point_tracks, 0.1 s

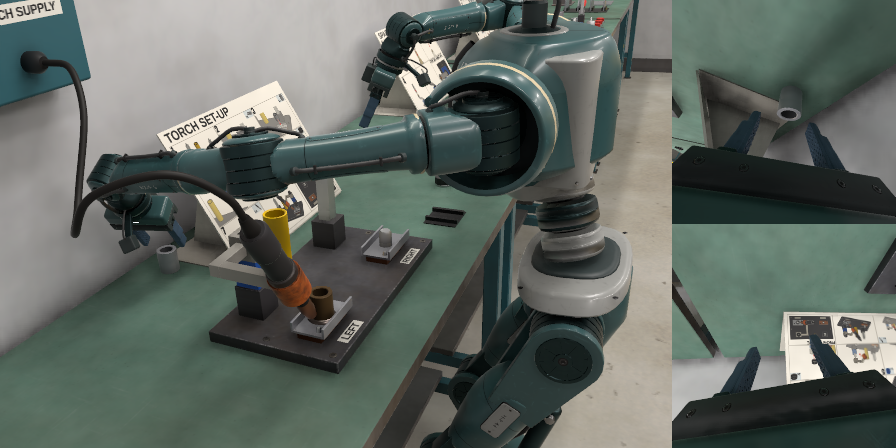R 71 -242 1483, -35 81 46, -17 43 -89, 69. L -326 28 1228, 17 50 85, -98 -2 20, 64. Base. Camera 1460, -7 -90 -42
0: (386.8, 67.5, 1.428)
1: (368.7, 110.8, 1.523)
2: (363.7, 122.1, 1.444)
10: (134.3, 204.9, 1.126)
11: (141.2, 237.5, 1.237)
12: (182.3, 238.7, 1.220)
base: (0.000, 0.000, 0.000)

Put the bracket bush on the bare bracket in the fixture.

10: (139.8, 210.9, 1.142)
11: (142.8, 243.4, 1.251)
12: (184.8, 243.0, 1.240)
